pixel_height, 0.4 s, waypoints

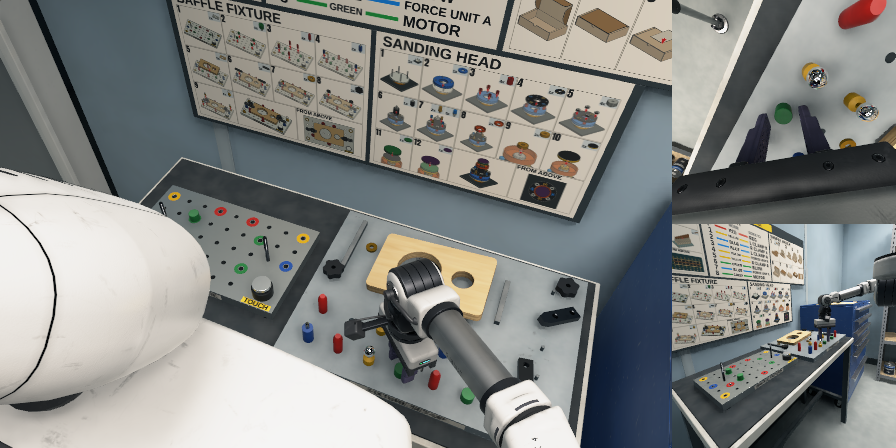R 107 835 441, 0 100 0, -38 0 93, 36. Base. Camera 887, 0 74 67, 100 0 0

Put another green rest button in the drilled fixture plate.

R400368037500500500500 B500500500
